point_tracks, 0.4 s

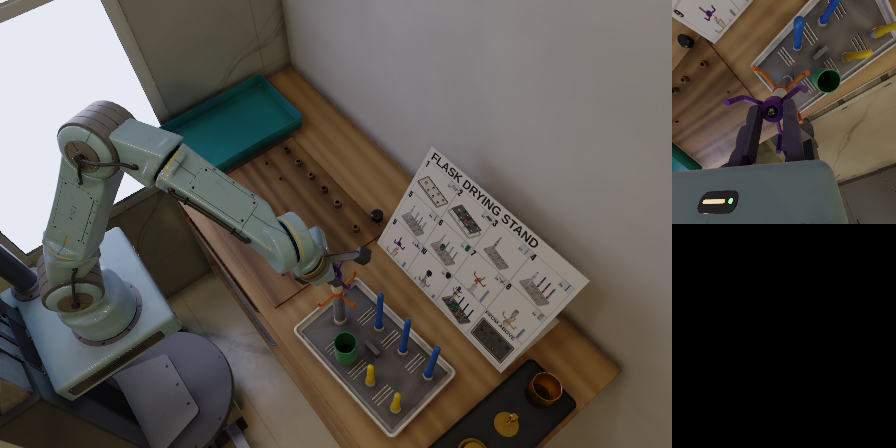R -1 107 1000, 42 40 82, 22 83 -52, 24. Base. Camera 1145, -5 -54 -84
0: (305.4, 257.1, 0.902)
1: (331.8, 268.8, 1.011)
2: (336.8, 289.0, 0.989)
base: (0.000, 0.000, 0.000)

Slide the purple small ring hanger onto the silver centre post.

0: (306.1, 259.4, 0.907)
1: (333.7, 276.1, 1.011)
2: (336.0, 285.4, 1.000)
